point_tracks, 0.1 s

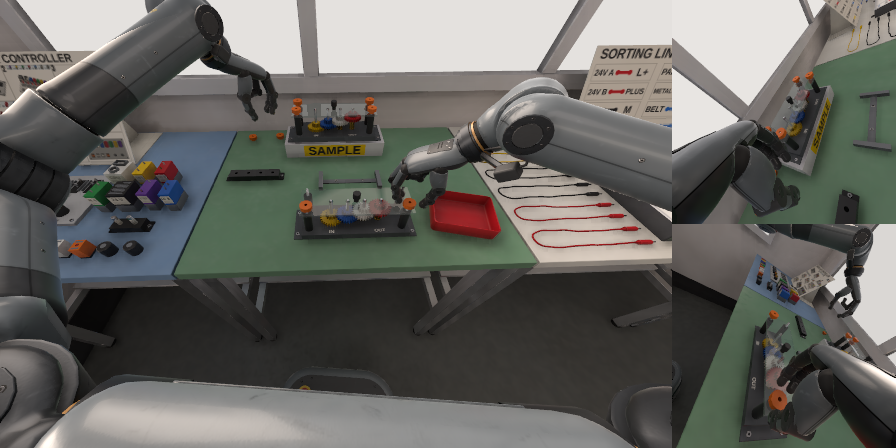R 160 -54 472, 0 63 78, -91 -33 27, 33, tips 17 22 123, 26 71 125, 6 71 124, -13 41 66. L -191 -290 576, 1 62 78, -61 62 -49, 33, tips 17 -22 123, 26 -72 125, 6 -71 125, -13 -40 67. Base. Camera 1248, 0 -62 -78
0: (429.6, 146.8, 0.379)
1: (423.6, 201.4, 0.465)
2: (398.7, 193.9, 0.479)
3: (0.017, 0.022, 0.123)
4: (0.026, 0.071, 0.125)
5: (0.006, 0.071, 0.124)
6: (-0.013, 0.041, 0.066)
10: (246.1, 53.5, 0.482)
11: (252.7, 114.1, 0.563)
12: (268.6, 106.4, 0.589)
13: (0.017, -0.022, 0.123)
14: (0.026, -0.072, 0.125)
15: (0.006, -0.071, 0.125)
16: (-0.013, -0.040, 0.067)
base: (0.000, 0.000, 0.000)

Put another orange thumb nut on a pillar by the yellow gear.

0: (446.9, 128.7, 0.360)
1: (437.1, 189.7, 0.445)
2: (411.3, 181.0, 0.462)
4: (0.025, 0.071, 0.125)
10: (246.1, 53.4, 0.482)
11: (252.7, 114.1, 0.563)
12: (268.5, 106.4, 0.589)
14: (0.025, -0.071, 0.125)
16: (-0.013, -0.040, 0.066)
